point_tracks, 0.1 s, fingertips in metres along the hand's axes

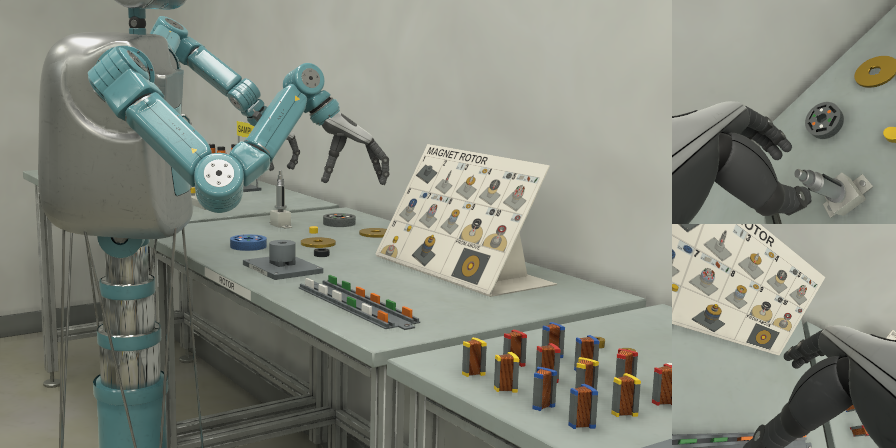R 37 -96 2029, -1 98 20, 100 0 2, 96, tips 15 -12 123, 21 106 124, 4 106 125. L -151 -162 2699, -1 98 20, -85 10 -51, 46, tips 15 -17 124, 21 -77 125, 4 -78 125. Base. Camera 551, 1 -98 -20
0: (353.5, 118.7, 2.005)
1: (324.8, 176.5, 2.027)
2: (380.7, 176.8, 2.030)
3 thumb: (0.015, -0.012, 0.123)
4 index: (0.021, 0.106, 0.124)
5 middle: (0.004, 0.106, 0.125)
10: (280.2, 120.6, 2.675)
11: (269.8, 164.9, 2.682)
12: (290.8, 163.3, 2.716)
13 thumb: (0.015, -0.017, 0.124)
14 index: (0.021, -0.077, 0.125)
15 middle: (0.004, -0.078, 0.125)
base: (0.000, 0.000, 0.000)

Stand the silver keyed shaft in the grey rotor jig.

0: (353.5, 118.9, 2.005)
1: (324.8, 176.7, 2.027)
2: (380.7, 177.0, 2.030)
10: (280.3, 124.6, 2.677)
11: (270.0, 168.9, 2.685)
12: (290.6, 167.2, 2.718)
13 thumb: (0.015, -0.019, 0.124)
14 index: (0.021, -0.076, 0.125)
